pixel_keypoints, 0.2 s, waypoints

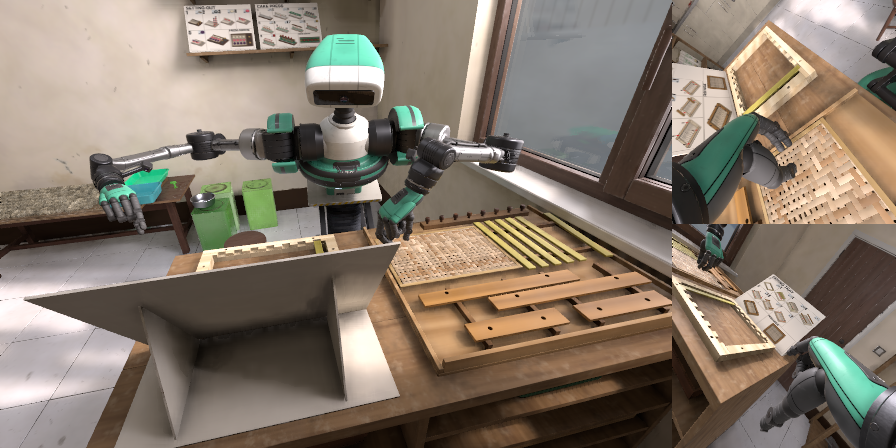R -495 10 764, 37 92 11, 57 -13 -81, 72, tips 15 -12 123, 15 105 124, 6 44 74, -10 40 66, -21 39 60. L 153 35 744, 22 84 49, 96 -27 3, 25, tips 15 -27 124, 24 -66 126, 7 -67 126, -10 -40 65, -22 -40 58. Base. Camera 476, -4 -87 -49

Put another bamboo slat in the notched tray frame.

R285439500305508496307501504t500500500i500500500m500500500r500500500l501500500 L580451509592512509575519509t500500500i500500500m500500500r500500501l501500501 B500500500
